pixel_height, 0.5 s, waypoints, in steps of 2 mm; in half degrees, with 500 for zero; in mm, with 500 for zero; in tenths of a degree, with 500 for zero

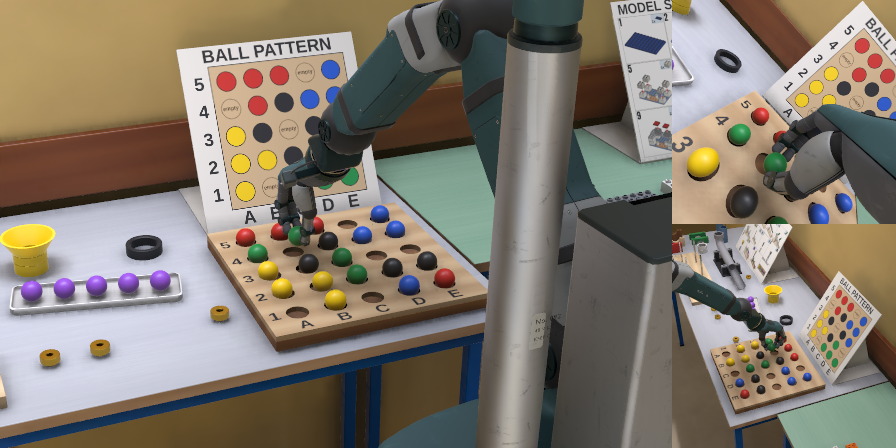R -48 743 1479, -1 100 2, -48 -3 88, 24, tips 15 27 124, 24 66 126, 7 66 125. Base. Camera 1570, 0 44 90, 100 -1 0

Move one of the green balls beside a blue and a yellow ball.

R347248421499506500485t501507498i499497499m500497499 B500500500
